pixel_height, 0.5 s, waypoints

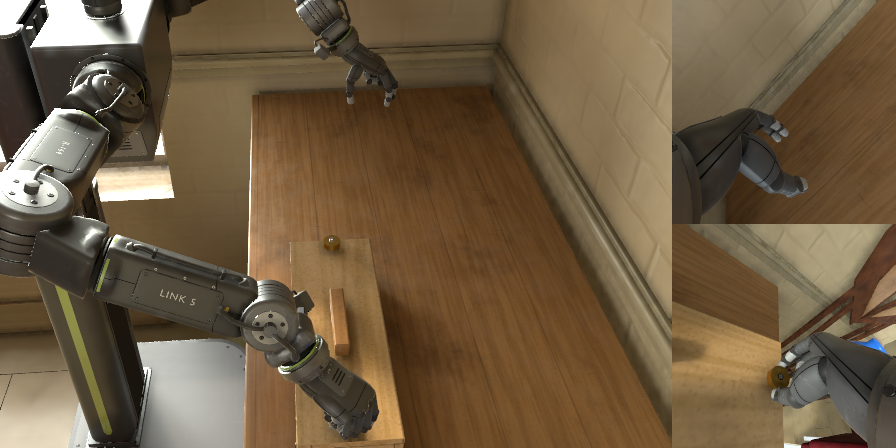R 15 781 568, 0 100 1, 92 0 -38, 12, tips 8 22 105, 18 57 105, 6 38 58, -8 35 52, -18 34 46. L 65 701 1288, 0 100 0, -100 0 5, 60, tips 12 -3 104, 20 -75 106, 6 -76 105, -8 -34 55, -18 -33 50. Base. Camera 893, 0 62 78, 100 0 0

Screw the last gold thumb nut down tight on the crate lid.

R348423113500500500507t508495499i494505500m500500499r500500500l500500500 L368098193500500500501i500500500m500500500r500500500l500500500 B500500500
